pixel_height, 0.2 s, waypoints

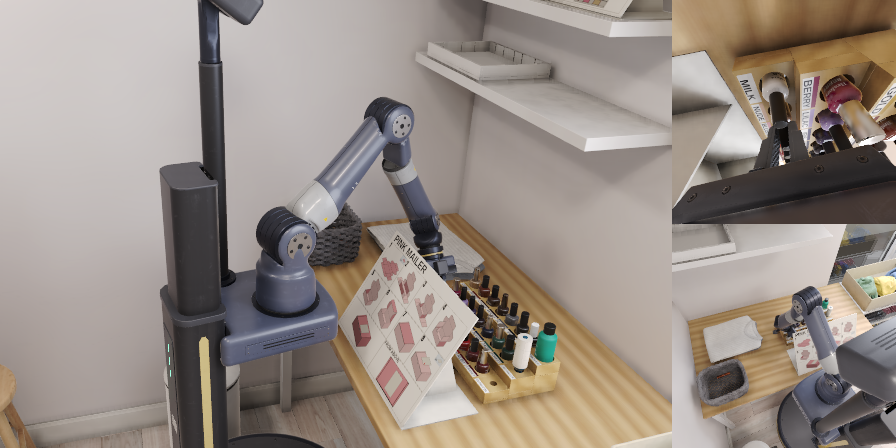R 323 959 1518, 23 85 -47, 90 0 44, 15. Base. Camera 1034, 2 44 90, 100 -4 0

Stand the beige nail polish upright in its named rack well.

R440304070500500500495 B500500500
